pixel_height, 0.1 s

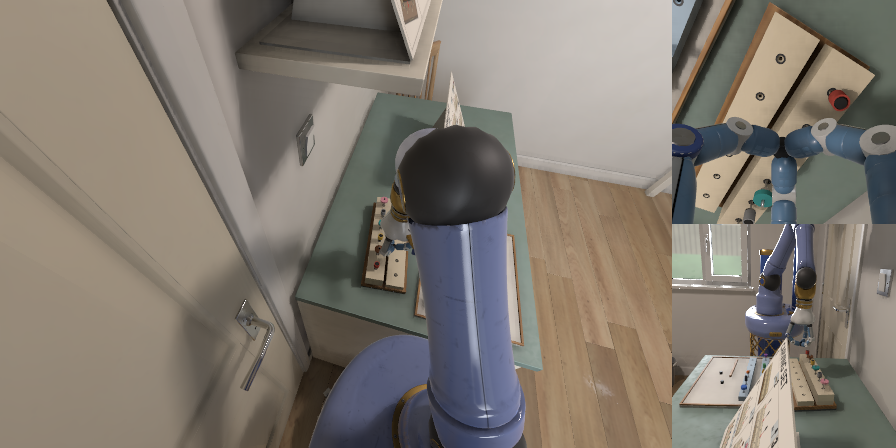R 156 660 411, 1 100 0, -98 1 20, 7, tips 0 -12 132, 9 5 132, -11 6 132. Base. Camera 782, 0 80 60, 100 0 0

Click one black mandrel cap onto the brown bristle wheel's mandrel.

R380243115500499501493t500503498i497498498m504497497 B500500500
